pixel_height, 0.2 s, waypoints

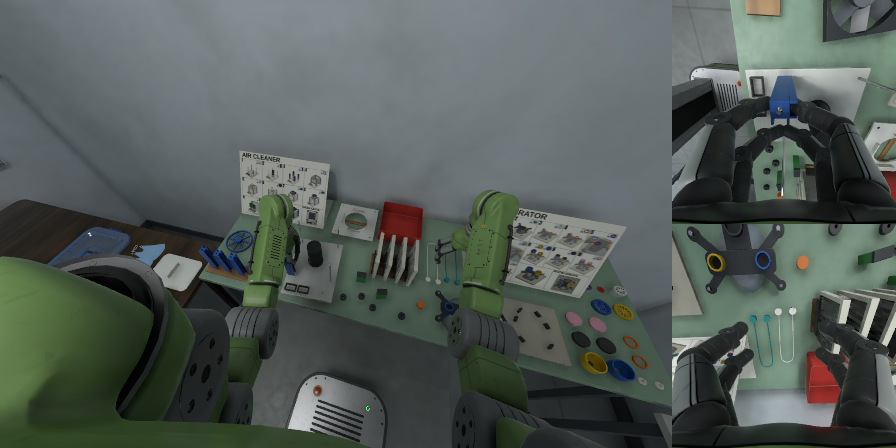R 386 672 381, 0 100 0, -96 0 27, 78, tips 18 -47 146, 18 47 147, -18 47 147, -18 -47 147. L -162 725 421, 1 100 -2, 23 2 97, 14, tips 18 10 146, 18 -19 146, -18 -5 145, -18 5 145. Base. Head 16 52. Camera 882, 0 79 62, 100 0 0

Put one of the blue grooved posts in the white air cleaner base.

R453259210500500500501i500500500m500500500r500500500 L290258143501500500487t500479488i500533483m500527482r500473483 B500500500 E499500
